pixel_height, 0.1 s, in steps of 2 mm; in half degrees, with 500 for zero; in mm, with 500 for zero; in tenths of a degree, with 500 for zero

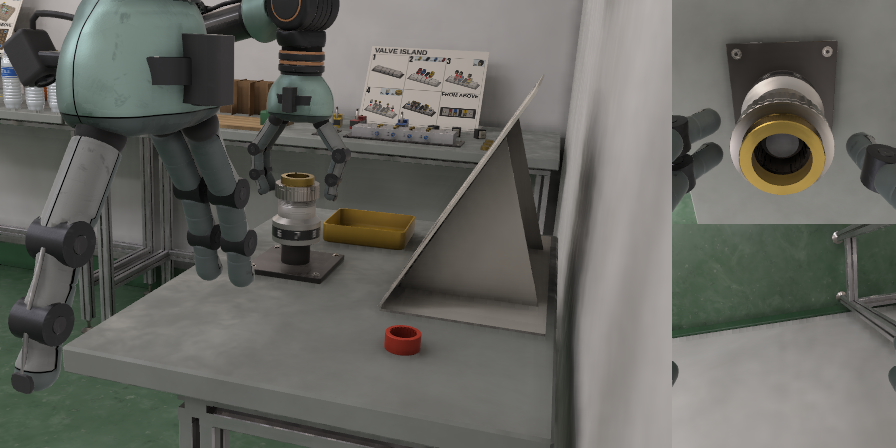R -90 137 340, 0 100 0, 39 0 92, 126, tips 0 -75 146, 12 74 147, -12 74 147. L -42 205 934, 0 100 0, 93 0 -37, 76, tips 0 47 145, 12 -46 147, -12 -46 147. Base. Camera 1170, 1 27 96, 100 -4 0

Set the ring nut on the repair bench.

R148297517500500500500 L297184483500500500495t500495500i500504500m500504500 B500500500
